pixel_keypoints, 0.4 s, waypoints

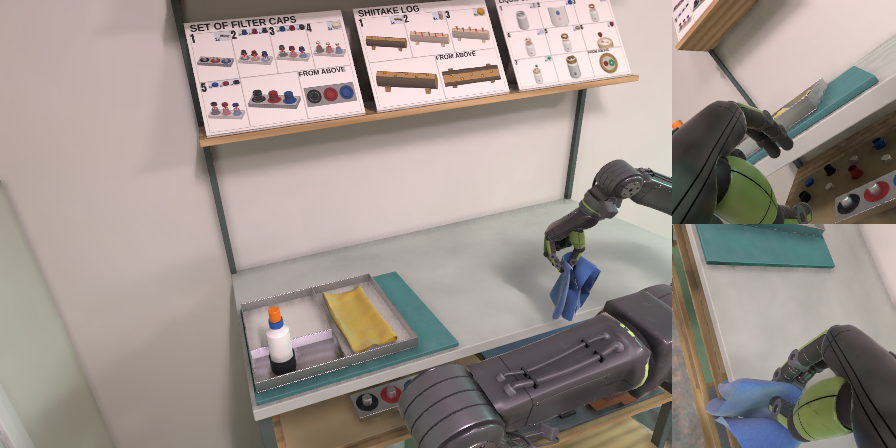R 528 96 980, 23 92 32, -83 1 55, 0, tips 15 42 123, 23 55 125, 6 55 124, -10 43 56, -22 42 51. L 214 360 864, -21 41 89, 34 88 -32, 52, tips 15 -13 124, 23 -80 125, 6 -81 125, -10 -40 66, -21 -39 60. Base. Camera 699, -9 -91 -41

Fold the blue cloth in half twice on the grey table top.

R746511457747585466737582466t502515494i498491497m500494497r500500500l500500500 L633760500612792499597734501t500500500i500499500m500500500r500500500l499501500 B500500500
